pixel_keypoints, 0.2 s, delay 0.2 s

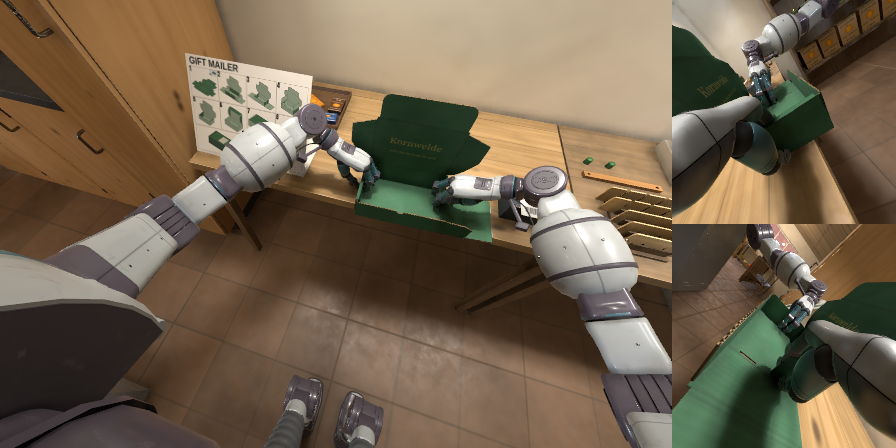R 329 -77 783, -28 16 95, -90 -39 -20, 0, tips 18 51 150, 35 67 155, 6 68 155. L 75 -126 813, 21 55 81, -94 -11 32, 4, tips 22 -55 150, 30 -80 153, 6 -80 153. Base. Head 18 59. Camera 1436, 0 -51 -86

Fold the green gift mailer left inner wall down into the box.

R633444505606464505598458503t500498500i501501499m500501500 L524402502520442506524444513t500495499i500504499m500501499 B500500500
